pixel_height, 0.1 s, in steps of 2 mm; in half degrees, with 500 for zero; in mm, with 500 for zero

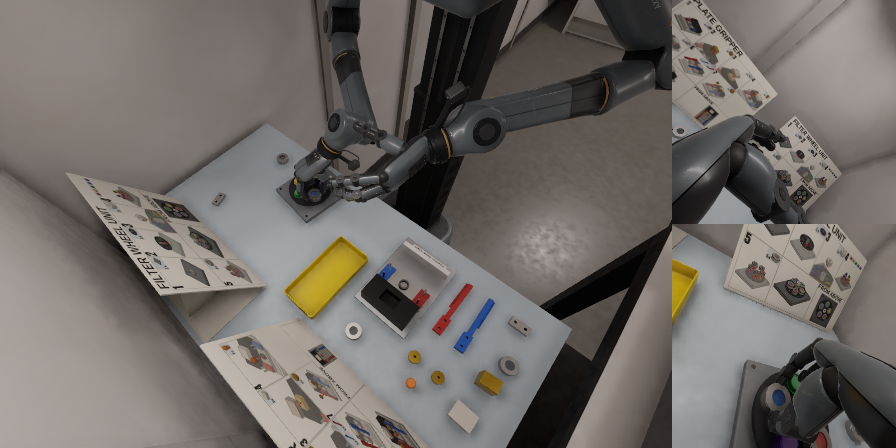R -110 708 545, -1 100 0, -97 -1 -25, 19, tips 16 22 124, 25 69 124, 6 45 64, -14 43 56. L -5 412 392, -91 9 40, 36 -29 89, 96, tips 17 13 122, 29 -106 123, 6 -107 125, -18 -107 121. Camera 1643, -6 85 52, 100 6 0

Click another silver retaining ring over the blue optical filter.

R313192465500500500485t503517496i499484495m500500500r500500500 L348155615
